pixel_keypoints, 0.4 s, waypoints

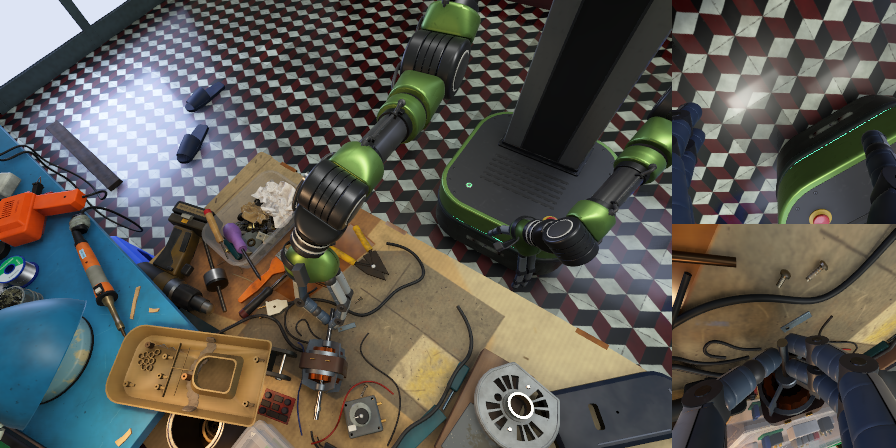R -10 158 619, 26 86 44, 91 -7 -40, 2, tips 0 -10 145, 12 8 147, -12 8 146. L 439 86 937, 0 50 87, -26 -84 48, 126, tips 0 75 145, 12 -74 147, -12 -74 147. Camera 1299, -15 -49 -86

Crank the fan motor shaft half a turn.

R498553482489636493499637505t500508497i500494498m500496498 L689516500654512500682586500
